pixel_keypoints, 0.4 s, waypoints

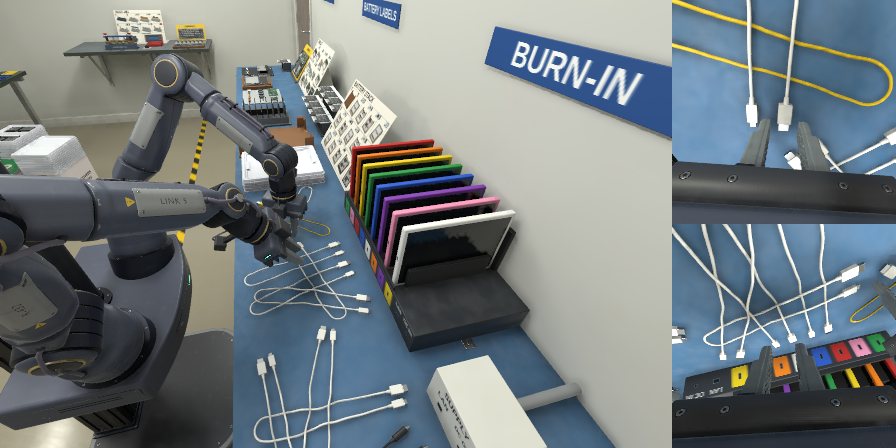R -91 69 705, 50 45 74, -24 -75 62, 24. L -138 20 884, -2 77 64, 97 18 -19, 29. Base. Camera 607, 1 -77 -64

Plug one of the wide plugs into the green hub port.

L447462509458515509445511507
